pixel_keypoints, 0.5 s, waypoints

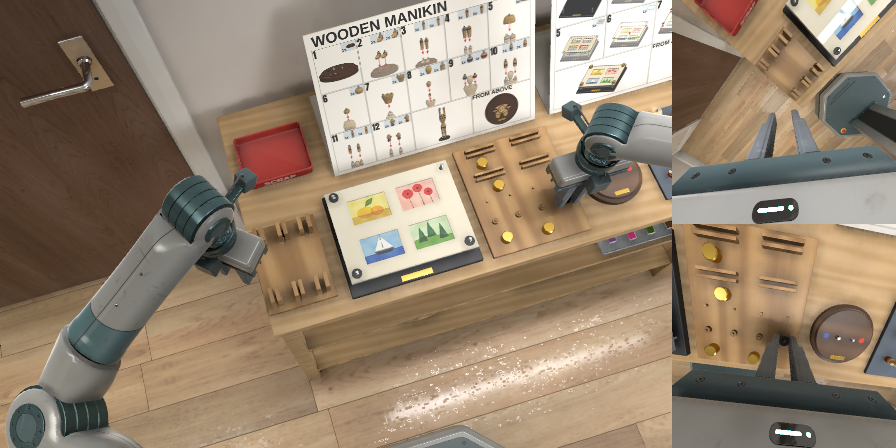R 436 -50 1283, 5 35 93, 96 -28 6, 18. L -159 75 1092, 5 35 93, 91 36 -19, 29. Base. Camera 1233, -5 -35 -94

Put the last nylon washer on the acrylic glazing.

R734386452708434457724427457 L385532500 B500500500
